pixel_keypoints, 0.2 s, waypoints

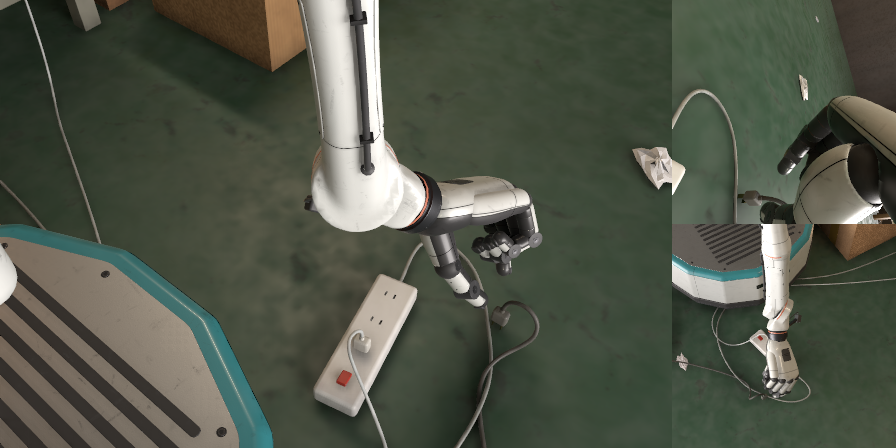R 197 69 837, 42 77 47, 63 -63 47, 22, tips 21 36 177, 22 96 178, 9 62 106, -14 57 94, -30 55 84. Camera 774, -1 -64 -77

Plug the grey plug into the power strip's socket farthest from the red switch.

R622473502645598503660569501t500502500i499498500m500500500r500500500l500500500
